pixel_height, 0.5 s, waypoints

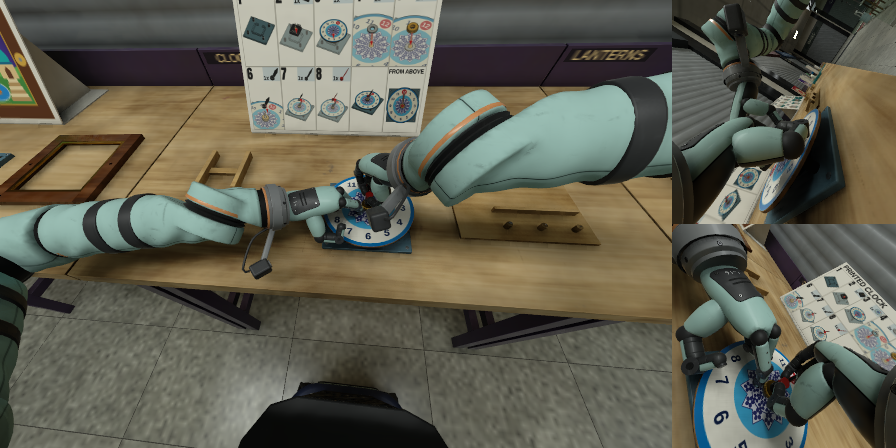R 45 294 247, -3 100 7, -43 -8 90, 2, tips 16 29 89, 15 50 91, 6 38 53. L 10 314 230, 51 80 32, -81 57 -15, 0, tips 46 -40 57, 17 -58 106, 5 -34 53. Base. Camera 342, -3 83 56, 100 4 0

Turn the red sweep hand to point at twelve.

R368198047500500500513t498490501i498510500m500498507 L347215022500500502500t500500500i500514496m500500500 B500500500
